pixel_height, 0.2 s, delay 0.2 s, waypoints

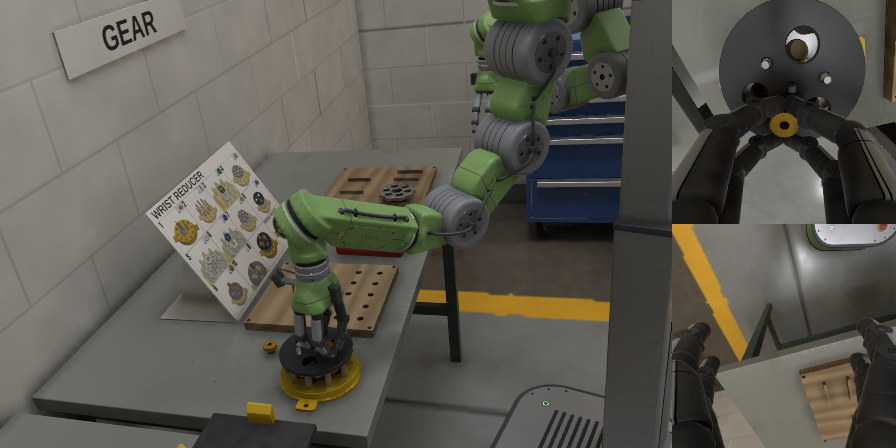R 360 616 1797, 0 100 0, -54 0 -84, 126, tips 18 -74 147, 18 74 147, -18 74 147, -18 -74 147. L -114 696 938, 0 100 0, 56 0 83, 0, tips 19 7 146, 18 -6 146, -18 -7 146, -18 6 146. Base. Camera 761, -6 44 90, 99 14 0

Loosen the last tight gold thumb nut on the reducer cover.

R490119144500500500500 L324340075500571500517t500511500i500489500m500489501r500511501 B500500500
